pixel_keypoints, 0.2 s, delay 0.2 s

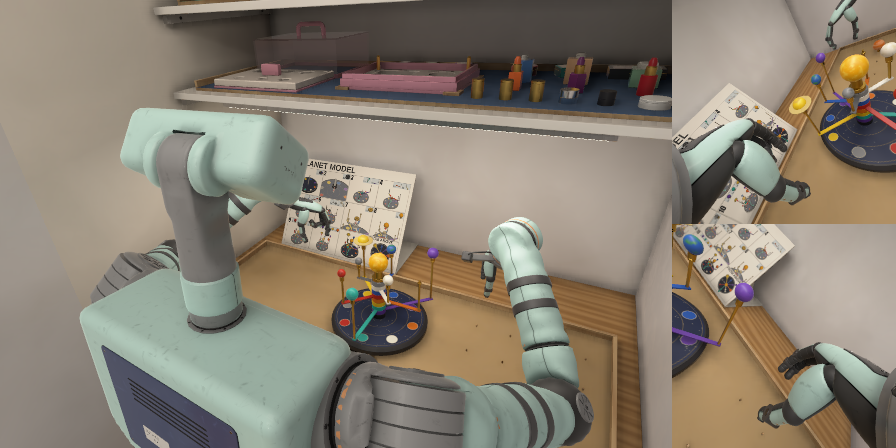R 338 134 939, -2 86 51, 27 -48 83, 49, tips 13 9 105, 20 70 105, 5 70 105. L -51 29 1092, 14 93 33, -89 27 -38, 32, tips 13 -9 105, 13 -69 105, 5 -36 63. Base. Camera 737, -6 -88 -48

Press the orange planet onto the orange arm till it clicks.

R714603412702688417702656414t500500500m500499500 L472449499471519499488511499t500500500i500500500m500500500 B500500500
